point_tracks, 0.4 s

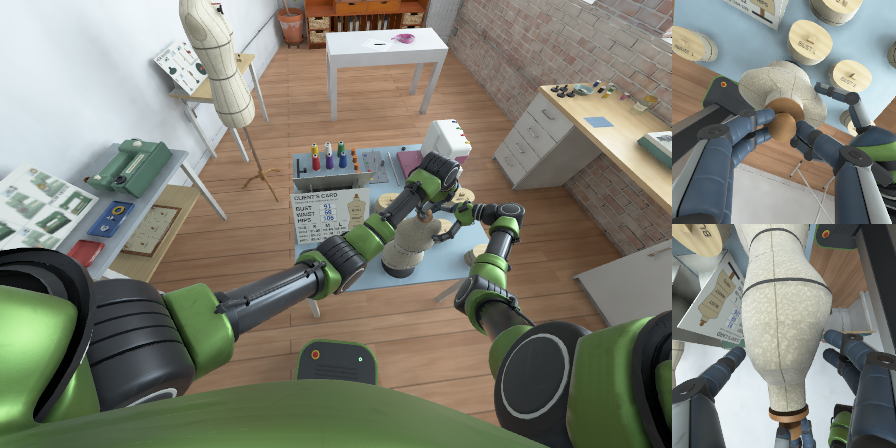R 363 6 869, -81 38 44, 11 84 -53, 86, tips 0 -52 145, 12 51 146, -12 51 147. L 313 -44 784, -3 53 85, 89 -37 26, 22, tips 0 20 145, 12 -19 146, -12 -19 146. Base. Camera 1096, 0 -53 -85
0: (464.5, 211.8, 0.817)
1: (426.3, 213.2, 0.897)
2: (435.7, 236.9, 0.841)
3: (0.000, -0.052, 0.145)
4: (0.012, 0.051, 0.146)
5: (-0.012, 0.051, 0.147)
10: (441.5, 186.9, 0.682)
11: (431.6, 208.0, 0.789)
12: (422.0, 212.3, 0.778)
13: (0.000, 0.020, 0.145)
14: (0.012, -0.019, 0.146)
15: (-0.012, -0.019, 0.146)
base: (0.000, 0.000, 0.000)

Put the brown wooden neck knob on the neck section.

0: (464.5, 211.8, 0.817)
1: (426.9, 214.5, 0.894)
2: (435.1, 235.3, 0.845)
3: (0.000, -0.046, 0.145)
4: (0.012, 0.044, 0.146)
5: (-0.012, 0.044, 0.147)
10: (441.4, 186.8, 0.682)
11: (432.7, 207.4, 0.791)
12: (420.6, 212.9, 0.777)
13: (0.000, 0.026, 0.145)
14: (0.012, -0.025, 0.147)
15: (-0.012, -0.026, 0.146)
